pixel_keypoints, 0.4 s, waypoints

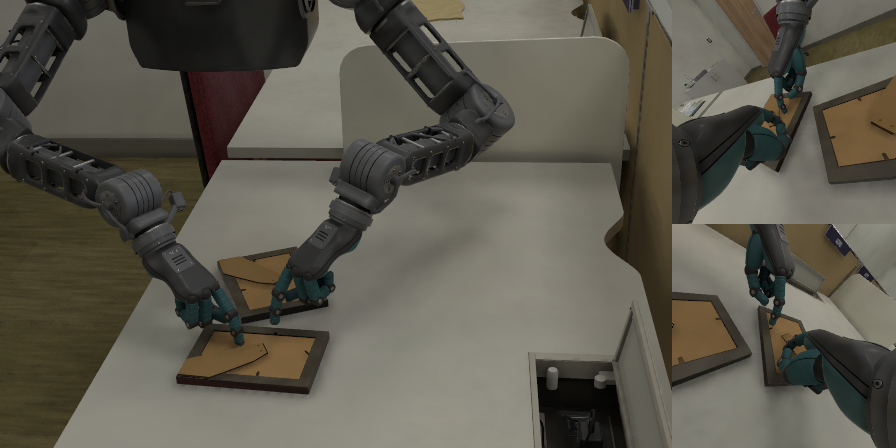R -195 157 1476, 9 90 43, 73 23 -64, 0, tips 33 78 94, 29 110 121, 5 40 64, -10 38 58. L -30 123 1477, 5 89 45, 80 -31 52, 0, tips 33 -78 94, 29 -109 121, 5 -40 64, -10 -38 59. Base. Camera 813, -5 -89 -45

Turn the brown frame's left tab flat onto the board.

R357558504362660506371667506t500500500i499490504m500500500r500500500 L475528502485631502474639502i500500500m500500500r500500500 B500500500
